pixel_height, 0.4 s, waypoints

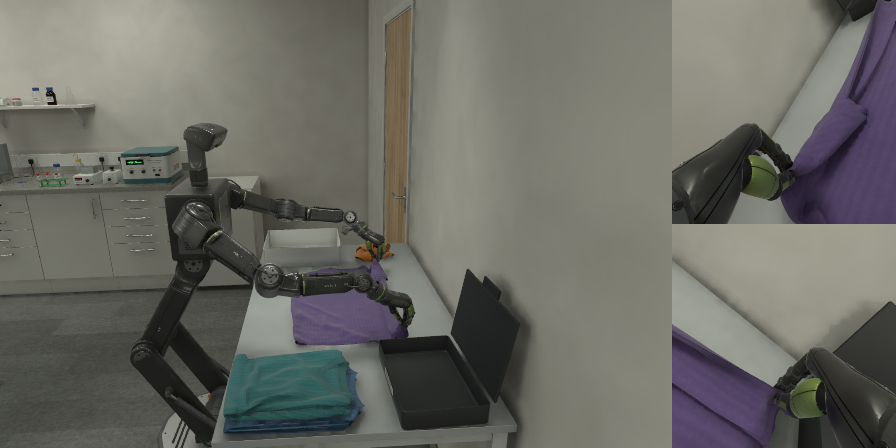R 215 782 1390, 24 97 3, 96 -24 11, 0, tips 15 39 125, 22 52 126, 6 52 126, -13 47 122, -28 49 109. L 174 767 1927, 19 98 0, -86 17 48, 0, tips 15 -35 124, 22 -49 125, 8 -49 126, -12 -47 122, -28 -49 109. Base. Camera 852, -1 30 95, 100 2 0

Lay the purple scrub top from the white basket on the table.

R403322061500501497501t505541477i496474487m499488493l500500500 L377260075498485495501t505460479i496523488m497512494r500500500l500500500 B500500500
